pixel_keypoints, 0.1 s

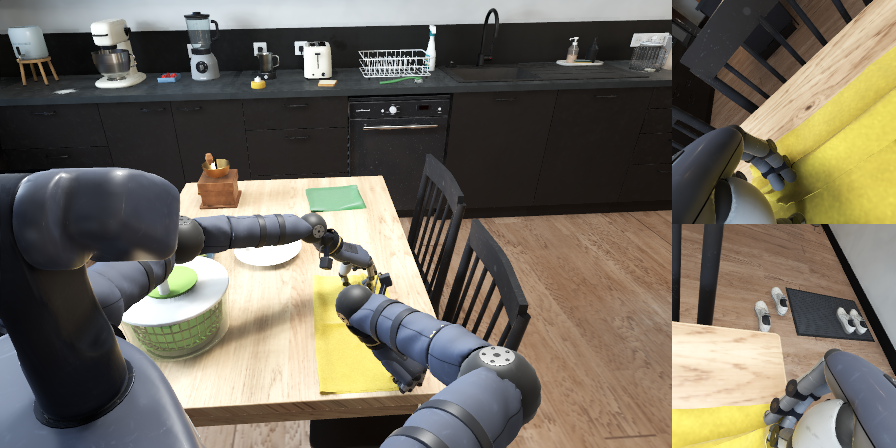R 137 312 907, 1 75 66, 90 29 -34, 0, tips 15 37 124, 24 47 124, 6 46 124, -10 43 58, -22 41 52. L 56 159 1190, 4 79 61, -99 13 -10, 27, tips 15 -25 124, 23 -68 125, 7 -68 126, -10 -40 66, -22 -39 59. Camera 1488, -1 -87 -49

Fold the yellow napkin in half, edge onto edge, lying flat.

R573678501t500505498i498496498m500499499r500499499l500500500 L519538501511591501529587501t500500500i500500500m500501500r500500500l500500500
